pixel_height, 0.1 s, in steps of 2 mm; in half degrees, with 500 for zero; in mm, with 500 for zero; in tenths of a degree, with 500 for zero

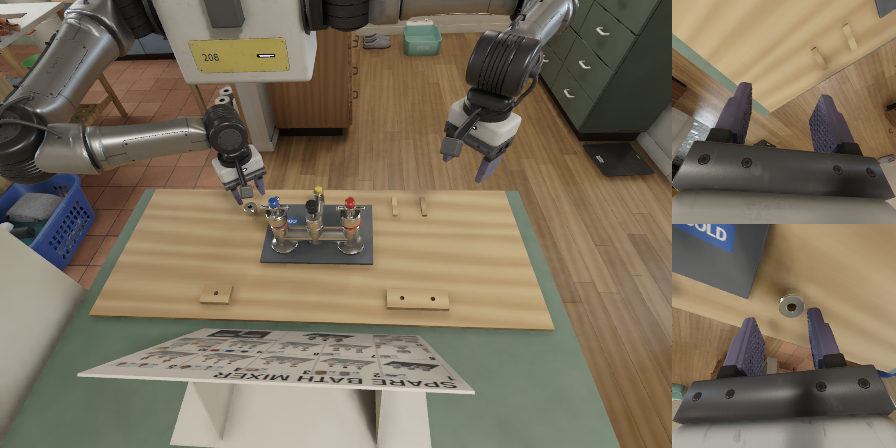R -231 551 544, 0 100 0, -85 1 -53, 46. L 215 402 451, 0 100 0, -61 0 79, 60. Base. Camera 1485, -4 78 62, 100 5 0

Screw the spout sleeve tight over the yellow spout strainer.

R247197457499499500500 L467161542 B500500500
